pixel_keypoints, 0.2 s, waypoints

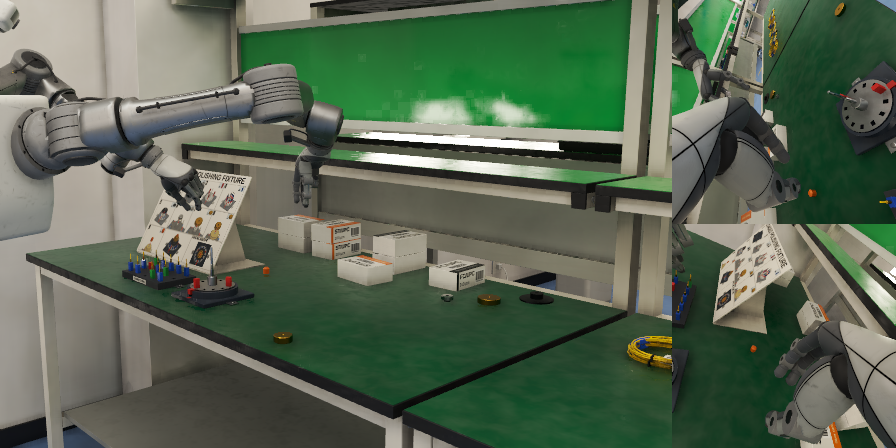R -83 -61 1895, -9 98 17, -22 -19 96, 40, tips 14 23 134, 26 79 135, 7 79 135, -11 43 71. L -377 -47 1985, 33 78 53, -85 0 53, 10, tips 16 -32 134, 16 -70 135, 7 -47 80, -11 -43 71. Base. Camera 515, 0 -98 -18

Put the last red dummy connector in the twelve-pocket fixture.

R470391500468466498464459502t500499500i500500500m500500500r500500500 L323427522339482521348482518t500500500i500500500m500500500r500500500 B500500500
